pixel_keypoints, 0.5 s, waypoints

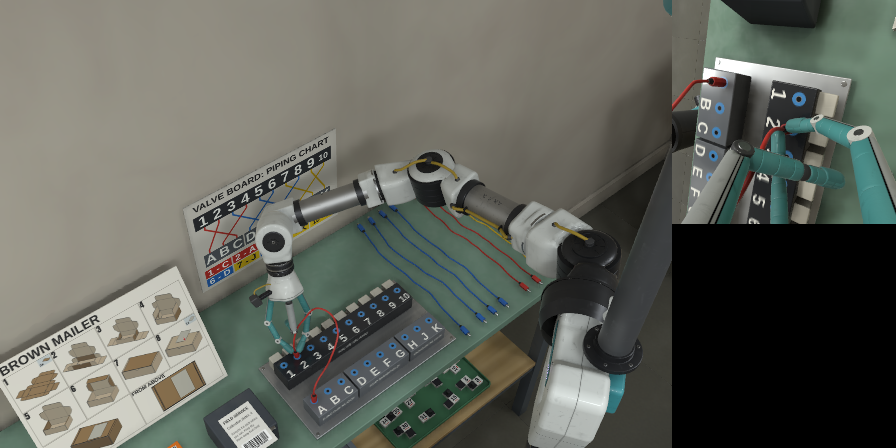R -92 283 1744, 13 90 42, -27 -38 89, 34, tips 0 53 154, 8 4 199, -6 -3 197. Base. Camera 1565, -2 -67 -74

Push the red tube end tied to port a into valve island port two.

R451619500463697498456674504t500500500i497500500m494530505 B500500500
